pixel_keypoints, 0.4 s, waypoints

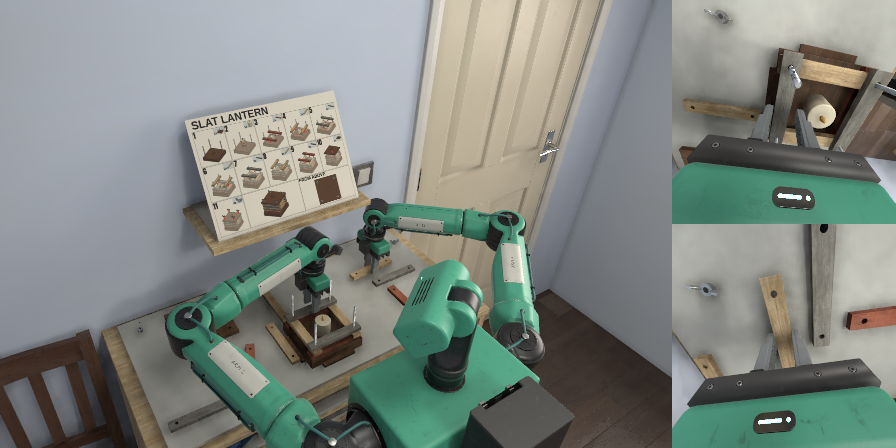R 111 137 1721, -4 81 58, 57 50 -66, 23. L -68 220 1488, -4 82 57, 55 50 -67, 33. Base. Camera 1139, 4 -81 -58

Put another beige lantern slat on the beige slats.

R536536456530580453535583464 L468577447476638450460620451 B500500500
